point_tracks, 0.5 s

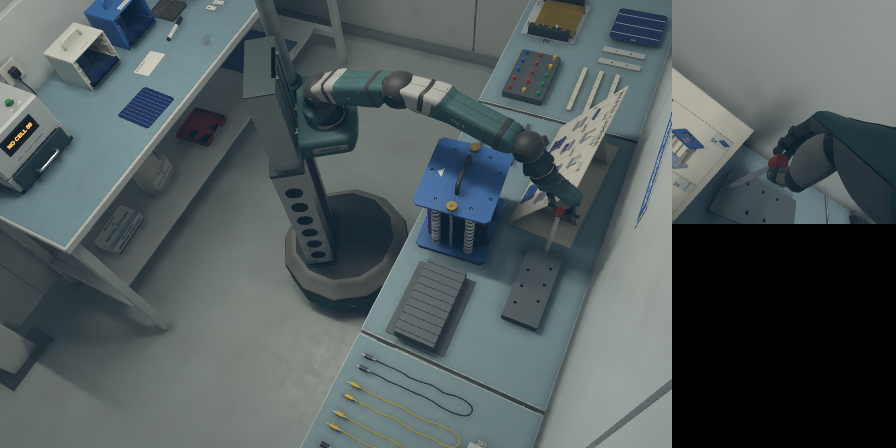R 580 -35 1454, 16 51 85, 79 45 -42, 17, tips 16 30 124, 24 61 125, 6 62 125. Base. Camera 1564, -16 -51 -85
0: (568.7, 183.1, 1.353)
1: (552.9, 206.4, 1.462)
2: (566.4, 212.7, 1.446)
3: (0.016, 0.030, 0.124)
4: (0.024, 0.061, 0.125)
5: (0.006, 0.062, 0.125)
base: (0.000, 0.000, 0.000)

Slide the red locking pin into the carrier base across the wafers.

0: (568.7, 165.4, 1.300)
1: (555.5, 192.5, 1.406)
2: (563.8, 196.3, 1.396)
3: (0.016, 0.040, 0.121)
4: (0.023, 0.056, 0.124)
5: (0.006, 0.056, 0.123)
